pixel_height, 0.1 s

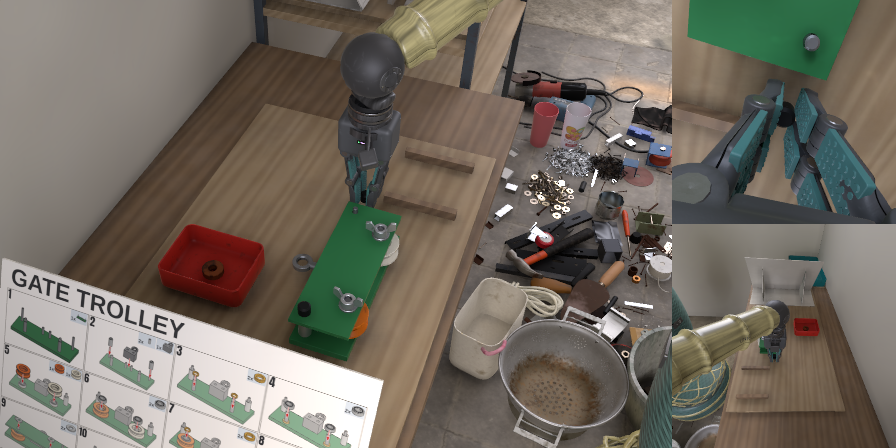R 55 813 867, 0 100 0, -94 0 34, 13. Camera 875, 1 72 70, 100 -1 0

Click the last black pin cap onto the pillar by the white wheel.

R363177099500500500487
